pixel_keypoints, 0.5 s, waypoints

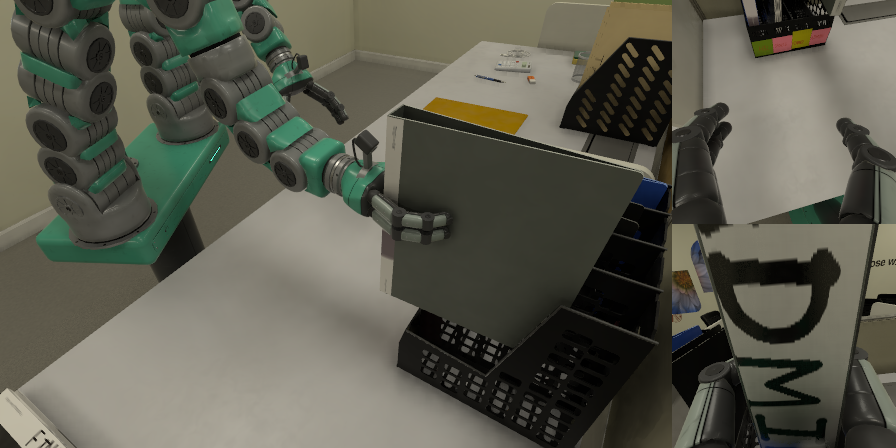R 137 -10 494, 78 37 -51, -62 56 -54, 17, tips 0 -17 144, 12 17 145, -12 18 145. L -42 -213 873, 48 87 5, -78 46 -43, 119, tips 0 69 146, 12 -68 147, -12 -68 147. Camera 645, -6 -77 -64

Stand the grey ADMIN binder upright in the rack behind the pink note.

R568476481656517468649534483t500521490i500484494m500482493 L453282501453372499505337502t500500500i500500500m500500500
